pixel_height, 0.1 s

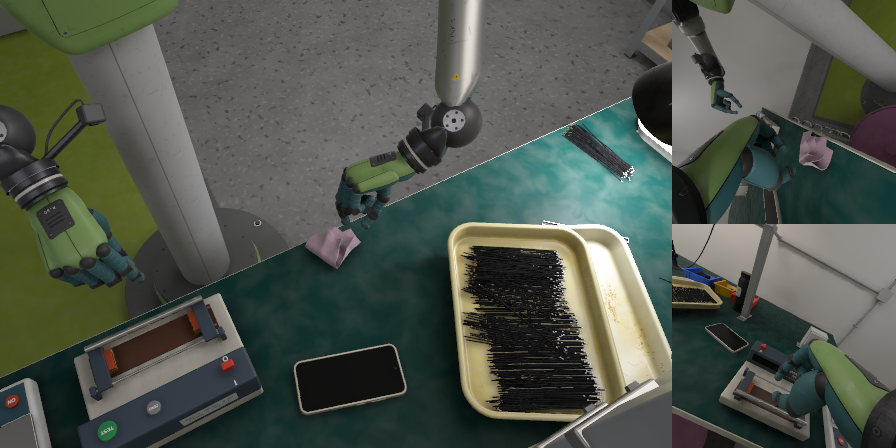R -259 608 302, 34 94 -11, 46 -26 -85, 9, tips 13 26 124, 21 55 126, 6 45 63, -10 43 56, -22 42 51. L 47 701 452, -18 88 -44, 98 18 -5, 8, tips 15 -30 125, 15 -63 125, 6 -43 75, -10 -40 66, -22 -39 59. Camera 783, 2 85 53, 100 -2 0

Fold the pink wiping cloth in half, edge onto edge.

R130272176500500500501t500501500i500500500m500500500r500499500l500500500 L355221078494518497501t500500500i500500500m500500500r500500500l500500500
